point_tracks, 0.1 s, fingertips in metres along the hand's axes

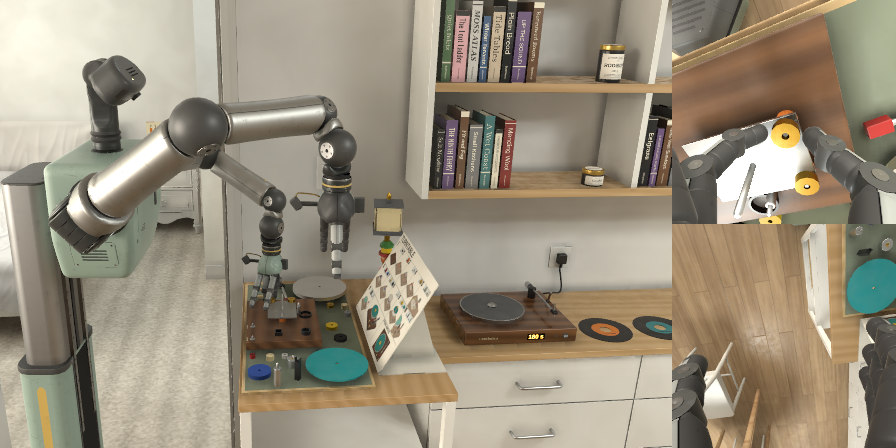R -2 70 1371, -2 95 32, -3 -32 95, 126, tips 0 -75 145, 23 74 147, 0 74 147, -23 74 147. L -205 231 2062, -3 96 27, 30 -25 92, 28, tips 0 25 145, 23 -97 134, 0 -21 146, -23 -96 135. Base. Camera 954, 2 -95 -32
0: (335.5, 201.5, 1.333)
1: (335.5, 269.5, 1.302)
2: (333.2, 244.2, 1.440)
3 thumb: (0.000, -0.075, 0.145)
4 index: (0.023, 0.074, 0.147)
5 middle: (0.000, 0.074, 0.147)
6 ring: (-0.023, 0.074, 0.147)
10: (270.4, 260.2, 2.030)
11: (273.1, 293.4, 2.084)
12: (267.1, 298.8, 2.040)
13 thumb: (0.000, 0.025, 0.145)
14 index: (0.023, -0.097, 0.134)
15 middle: (0.000, -0.021, 0.146)
16 ring: (-0.023, -0.096, 0.135)
base: (0.000, 0.000, 0.000)

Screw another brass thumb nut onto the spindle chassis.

0: (335.5, 201.6, 1.333)
1: (335.4, 269.6, 1.302)
2: (333.2, 244.2, 1.441)
10: (269.7, 259.9, 2.030)
11: (269.9, 293.3, 2.082)
12: (270.7, 298.3, 2.042)
13 thumb: (0.000, 0.021, 0.145)
14 index: (0.023, -0.102, 0.129)
15 middle: (0.000, -0.019, 0.146)
16 ring: (-0.023, -0.103, 0.129)
